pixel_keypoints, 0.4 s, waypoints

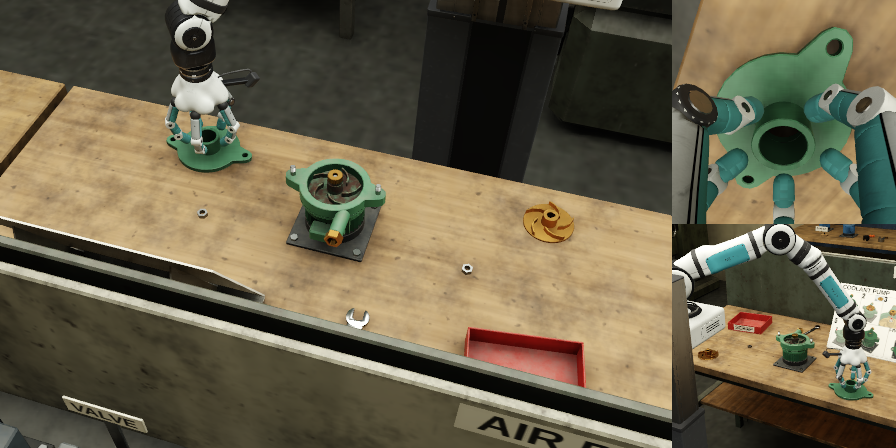R -251 -174 1516, -1 65 76, -66 57 -49, 59, tips 0 -37 146, 36 -12 147, 22 30 146, -22 30 147, -36 -12 146. Base. Camera 1090, 1 -65 -76

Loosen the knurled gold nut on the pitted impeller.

R362285493384342493354373493t500500500i501500500m500501500r501500500l499500500
